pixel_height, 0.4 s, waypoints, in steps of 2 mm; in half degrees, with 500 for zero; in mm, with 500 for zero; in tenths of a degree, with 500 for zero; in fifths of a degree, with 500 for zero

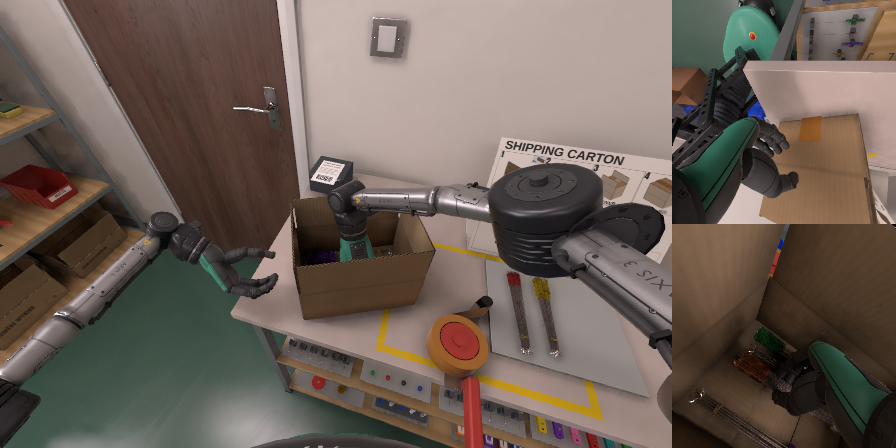R 69 578 386, 5 96 29, 22 28 -94, 16, tips 15 30 125, 21 62 126, 4 61 125, -12 60 121, -27 59 109. L -143 503 352, 99 3 16, -6 -84 54, 36, tips 15 -21 124, 21 -72 125, 4 -72 125, -12 -73 122, -28 -74 109. Base. Head 0 45. Camera 1432, 0 72 69, 100 0 0

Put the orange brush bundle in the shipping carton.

R363272426500500500506t500496500i500503500m500504500r500504500l500504500 L269266464500500500499t500500500i500500500m500500500r500500500l500500500 B500500500
